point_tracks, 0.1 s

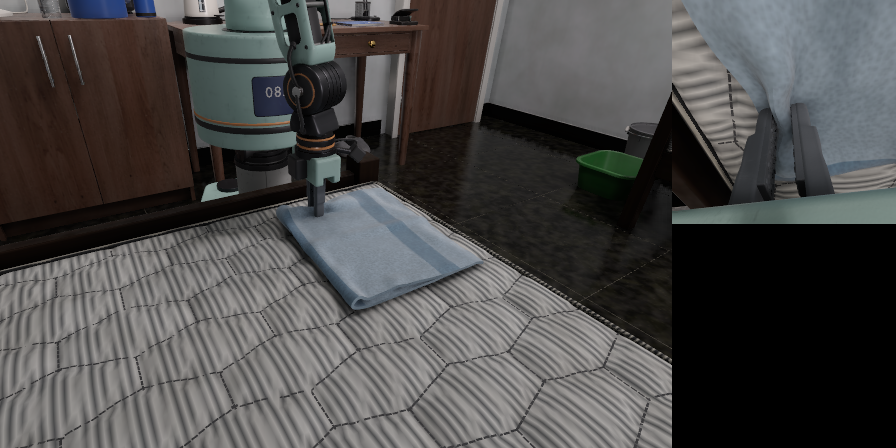R -37 -12 746, -2 86 51, 52 44 -73, 11. Camera 914, 2 -87 -50
0: (314.7, 154.1, 0.685)
1: (310.8, 213.0, 0.758)
2: (319.1, 220.4, 0.735)

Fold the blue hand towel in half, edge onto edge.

0: (314.4, 154.4, 0.686)
1: (311.6, 213.9, 0.756)
2: (318.3, 219.9, 0.737)
